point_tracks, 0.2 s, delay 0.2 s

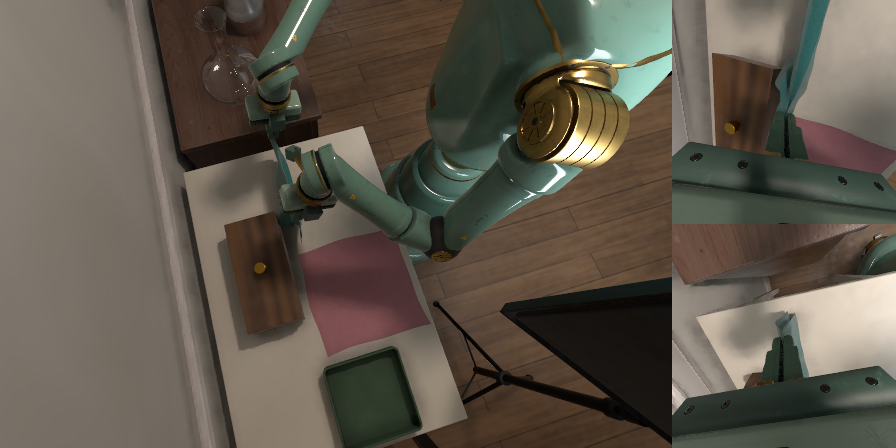R -152 -219 871, -17 32 93, 94 -22 25, 2. L -85 -21 811, -31 35 89, 91 -16 38, 3. Base. Camera 1738, 0 -28 -96
0: (272.6, 100.0, 0.759)
1: (267.3, 132.5, 0.868)
2: (276.5, 131.1, 0.873)
10: (310.3, 190.8, 0.705)
11: (301.7, 212.9, 0.815)
12: (292.1, 214.4, 0.806)
base: (0.000, 0.000, 0.000)

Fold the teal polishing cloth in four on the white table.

0: (287.1, 100.8, 0.776)
1: (280.7, 132.5, 0.885)
2: (288.7, 131.2, 0.890)
10: (326.6, 189.6, 0.723)
11: (314.3, 212.0, 0.832)
12: (306.2, 213.1, 0.824)
